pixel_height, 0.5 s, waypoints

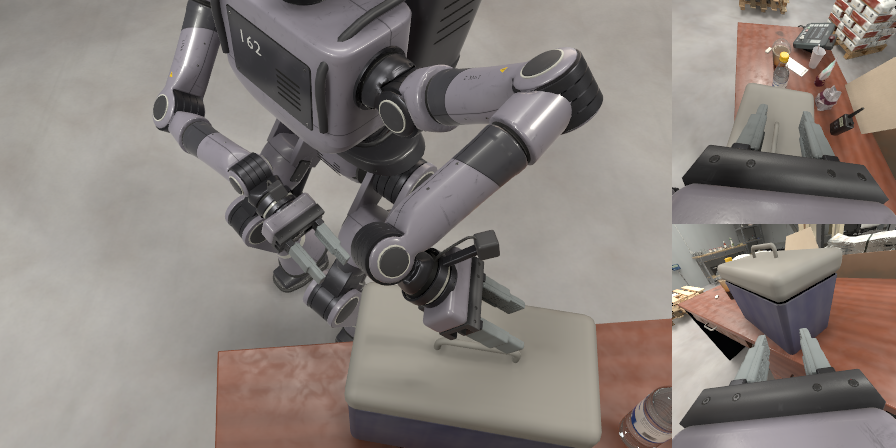R -8 919 551, 65 26 -71, -74 0 -68, 44. L 222 747 361, 80 58 -15, -18 0 -98, 46. Camera 1074, 0 82 57, 100 0 0

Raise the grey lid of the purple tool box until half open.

R330276123 L505336291
